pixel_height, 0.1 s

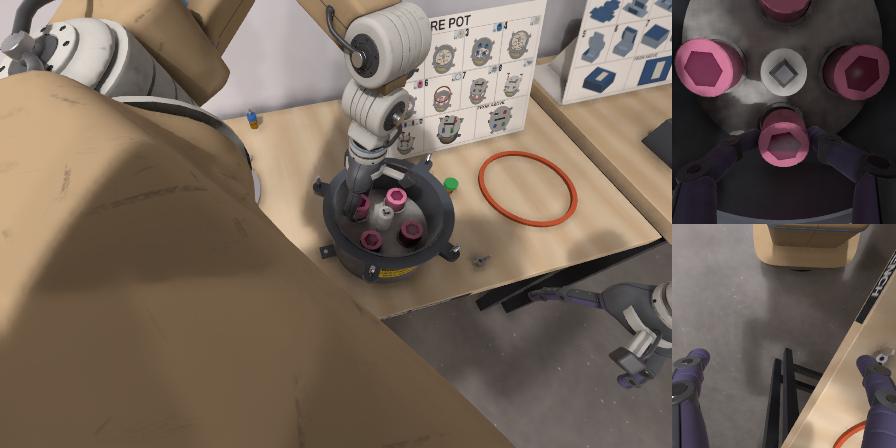R 364 460 72, 0 100 0, -57 0 82, 126, tips 0 -74 146, 0 74 147. L 46 486 324, -2 100 -1, -44 -1 -90, 36, tips 0 26 146, 0 -26 146. Base. Head 55 60. Camera 588, 0 87 50, 100 0 0

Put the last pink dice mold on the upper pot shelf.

R579334128500500500500 L358203102500500500485t500486496i500520494 B500500500
